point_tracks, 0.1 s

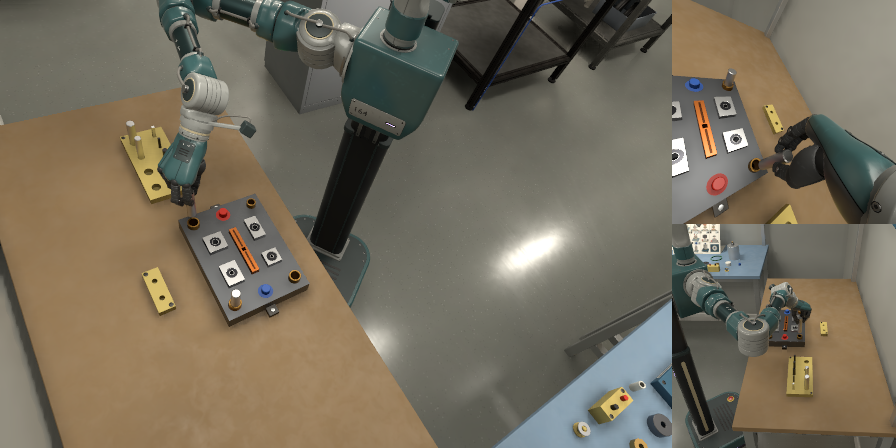R -315 -62 981, -21 55 81, -31 75 -59, 12, tips 15 33 124, 24 59 125, 7 60 126, -10 42 56, -22 42 51. Base. Camera 980, 21 -54 -81
0: (186.3, 157.4, 0.884)
1: (192.7, 189.2, 0.991)
2: (185.3, 199.7, 0.972)
3: (0.015, 0.033, 0.124)
4: (0.024, 0.059, 0.125)
5: (0.007, 0.060, 0.126)
6: (-0.010, 0.042, 0.056)
7: (-0.022, 0.042, 0.051)
base: (0.000, 0.000, 0.000)

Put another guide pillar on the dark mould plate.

0: (189.0, 163.3, 0.892)
1: (193.8, 196.3, 0.995)
2: (189.2, 202.8, 0.983)
3: (0.016, 0.047, 0.120)
4: (0.022, 0.052, 0.123)
5: (0.006, 0.052, 0.122)
6: (-0.010, 0.043, 0.055)
